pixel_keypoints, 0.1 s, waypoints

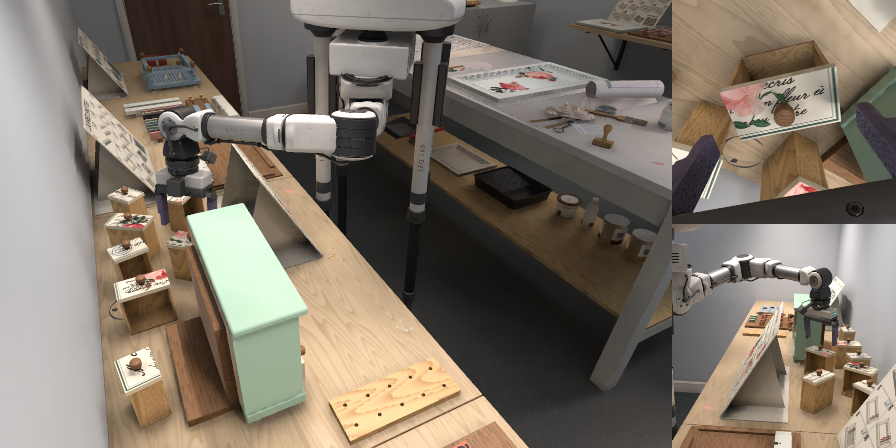R -333 -3 1035, -4 91 41, 97 13 -20, 107. Base. Camera 718, 0 -83 -55

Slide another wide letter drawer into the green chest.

R349429506329499506380510506 B500500500
